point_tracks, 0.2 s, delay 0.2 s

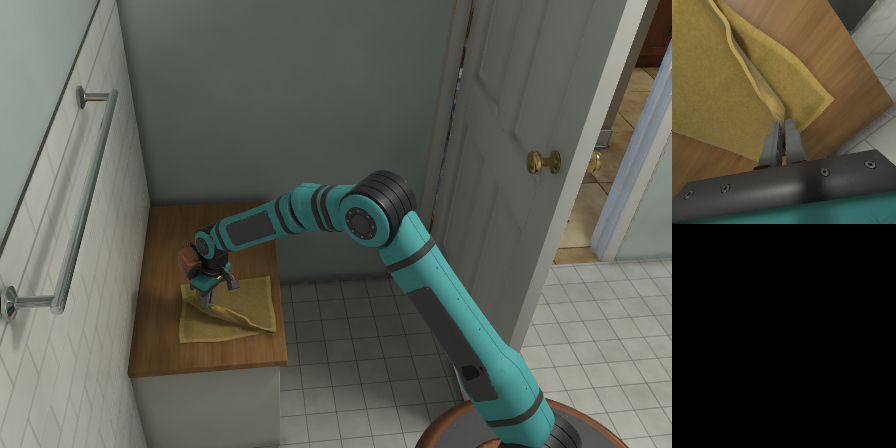R -351 210 1728, -23 76 61, -47 46 -76, 7. Camera 1784, 5 -77 -63
0: (210.6, 268.5, 1.656)
1: (208.8, 297.6, 1.739)
2: (202.8, 303.0, 1.718)

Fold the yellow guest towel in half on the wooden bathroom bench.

0: (210.9, 293.8, 1.660)
1: (198.5, 320.4, 1.735)
2: (194.4, 326.7, 1.712)
